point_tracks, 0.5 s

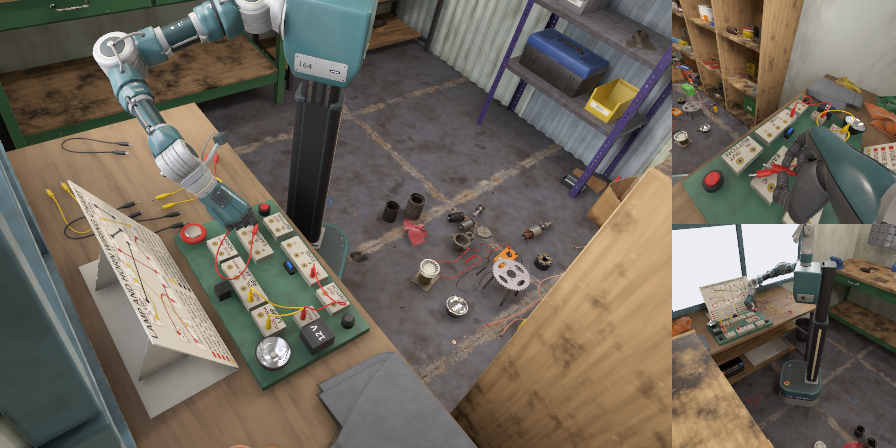R -221 -11 1198, 11 41 91, 79 52 -33, 0, tips 18 35 106, 18 57 108, 6 44 63, -10 43 56, -22 42 51. Base. Camera 1791, 14 -66 -74
0: (228.5, 195.8, 1.090)
1: (240.6, 216.3, 1.202)
2: (246.6, 220.7, 1.195)
3: (0.018, 0.035, 0.106)
4: (0.018, 0.057, 0.108)
5: (0.006, 0.044, 0.063)
6: (-0.010, 0.043, 0.056)
7: (-0.022, 0.042, 0.051)
base: (0.000, 0.000, 0.000)

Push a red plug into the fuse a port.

0: (246.7, 179.2, 1.067)
1: (245.3, 213.9, 1.161)
2: (252.0, 217.9, 1.155)
3: (0.018, 0.040, 0.104)
4: (0.019, 0.052, 0.106)
